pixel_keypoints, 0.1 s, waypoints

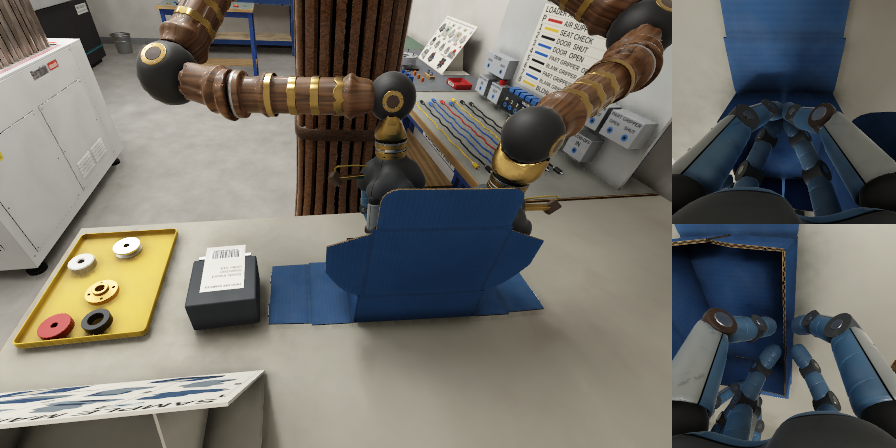R 117 23 700, 7 86 51, 63 -44 64, 32, tips 0 -26 178, 25 0 181, 0 26 179, -21 2 176. L 274 79 663, -6 75 66, 77 45 -44, 0, tips 0 7 179, 9 -2 180, 0 -10 179, -9 0 179. Base. Camera 549, 6 -76 -64

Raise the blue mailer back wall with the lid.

R554431481546517479560499486t500499501i503500499m500503501r493499503 L650497516633564515623557514t500478486i466502475m500531477r531500478 B500500500
